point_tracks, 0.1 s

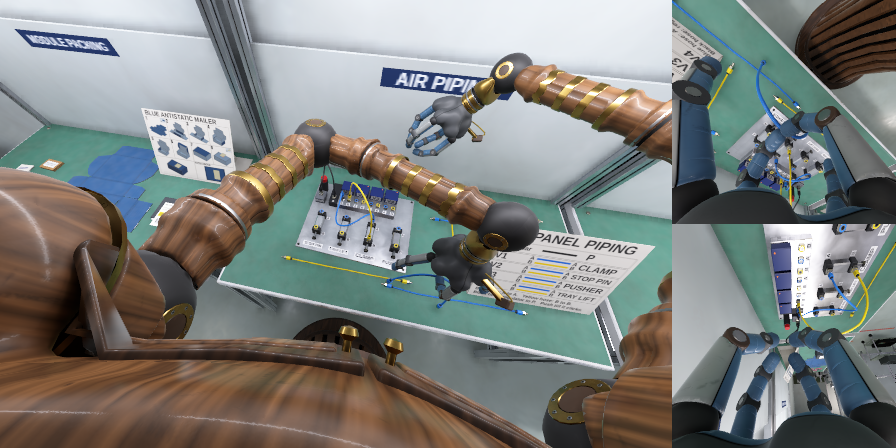R 264 -269 764, -52 30 80, -79 19 -59, 26, tips 0 -23 179, 24 0 179, 0 23 179, -23 0 178. L 277 144 615, 1 50 87, -27 84 -48, 0, tips 0 7 164, 115 0 177, 0 -10 163, -116 0 177. Base. Camera 875, 0 -50 -86
0: (446.6, 118.9, 0.669)
1: (417.8, 142.9, 0.778)
2: (409.8, 142.7, 0.751)
3: (0.000, -0.023, 0.179)
4: (0.024, 0.000, 0.179)
5: (0.000, 0.023, 0.179)
6: (-0.023, 0.000, 0.178)
10: (458.4, 260.9, 0.511)
11: (437.5, 280.1, 0.611)
12: (438.0, 273.1, 0.620)
13: (0.000, 0.007, 0.164)
14: (0.115, 0.000, 0.177)
15: (0.000, -0.010, 0.163)
16: (-0.116, 0.000, 0.177)
base: (0.000, 0.000, 0.000)

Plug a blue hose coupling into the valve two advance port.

0: (446.6, 119.0, 0.669)
1: (417.9, 143.0, 0.778)
2: (409.8, 142.8, 0.751)
5: (0.001, 0.023, 0.179)
10: (459.5, 259.7, 0.506)
11: (438.2, 279.5, 0.605)
12: (438.7, 272.4, 0.615)
13: (0.000, -0.011, 0.146)
15: (0.000, 0.017, 0.138)
16: (-0.115, 0.000, 0.177)
